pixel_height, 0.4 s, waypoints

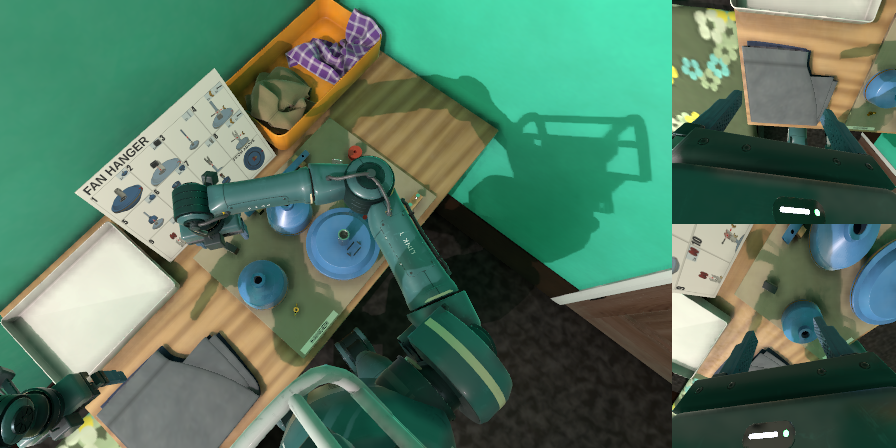R -242 840 232, 0 100 0, 97 0 24, 79. L -443 784 -89, 0 100 0, 75 0 66, 110. Base. Camera 1059, 0 95 30, 100 0 0

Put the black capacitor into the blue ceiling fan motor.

R226238125500557500479 L090400274 B500500500
